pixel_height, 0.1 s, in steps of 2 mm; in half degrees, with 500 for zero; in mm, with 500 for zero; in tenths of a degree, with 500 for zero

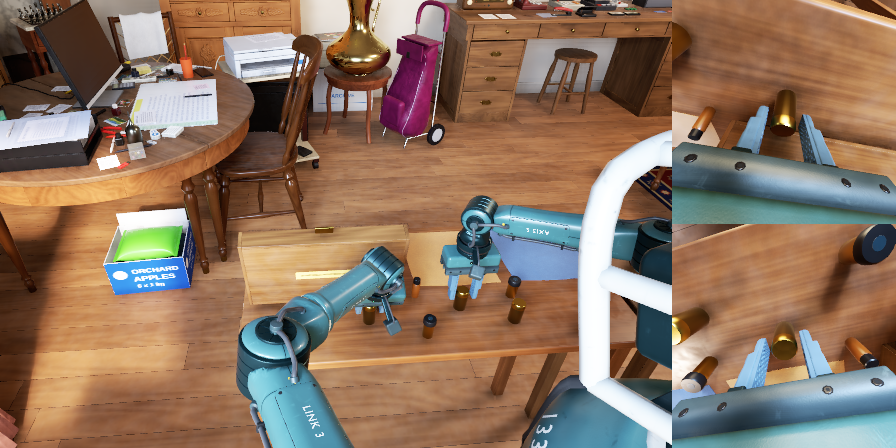R 283 722 736, 0 100 0, -100 0 -7, 39. L 76 723 691, -3 91 42, -100 0 -8, 39. Base. Camera 1529, 0 59 81, 100 0 0

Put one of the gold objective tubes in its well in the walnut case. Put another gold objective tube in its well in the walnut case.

R461292403500500500500 L369307402500500500500
